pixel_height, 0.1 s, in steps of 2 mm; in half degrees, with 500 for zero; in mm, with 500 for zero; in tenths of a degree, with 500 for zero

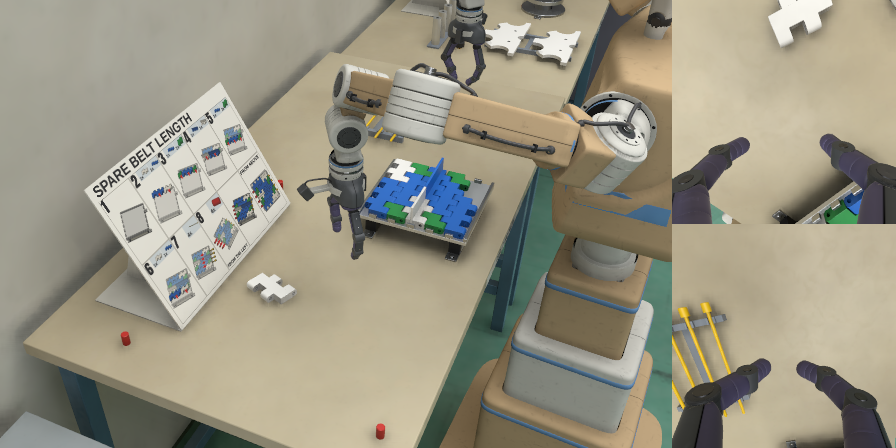R 303 828 1644, 0 100 0, 79 0 -62, 24, tips 0 -21 146, 0 20 146. L 18 866 1073, 1 100 0, -38 0 92, 68, tips 0 43 146, 0 -41 147. Base. Camera 1830, 0 61 79, 100 0 0

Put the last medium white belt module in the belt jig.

R461076501500500500501t500500500i500500500 L318245477500481501501t500501500i500500500 B500500500
